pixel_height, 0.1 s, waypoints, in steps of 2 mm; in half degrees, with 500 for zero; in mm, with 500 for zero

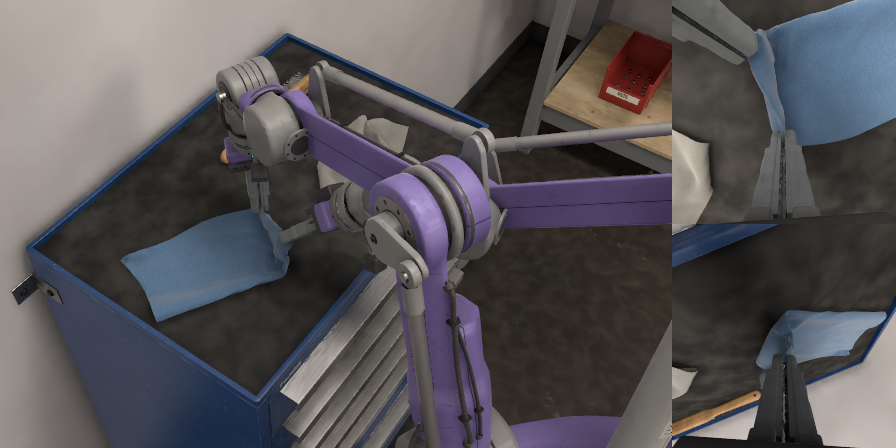R -46 945 768, -59 76 28, -74 -36 -57, 2. L -98 972 853, 2 100 -2, -96 1 -27, 2. Camera 1974, 2 77 64, 100 -2 0

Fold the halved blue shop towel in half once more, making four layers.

R289234514500500500498 L258203501500499500501
